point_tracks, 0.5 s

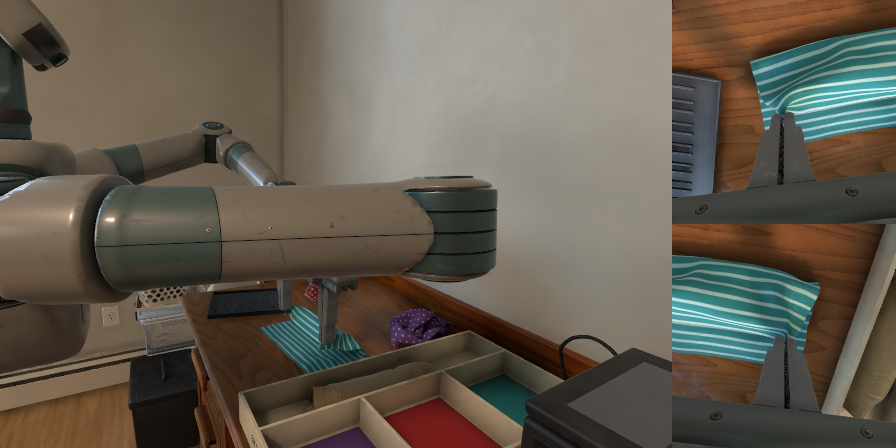R -19 223 770, -4 97 23, 52 22 -82, 2. L -122 193 934, 1 99 14, 52 11 -84, 2. Base. Camera 423, 2 -98 -18
0: (327.8, 278.3, 0.743)
1: (322.9, 332.5, 0.779)
2: (328.4, 337.5, 0.761)
10: (282.7, 254.3, 0.917)
11: (286.2, 304.2, 0.924)
12: (282.4, 301.6, 0.943)
base: (0.000, 0.000, 0.000)

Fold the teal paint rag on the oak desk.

0: (311.6, 300.0, 0.732)
1: (307.2, 354.3, 0.767)
2: (312.0, 359.4, 0.751)
10: (268.9, 271.0, 0.906)
11: (272.5, 321.7, 0.912)
12: (268.6, 318.3, 0.933)
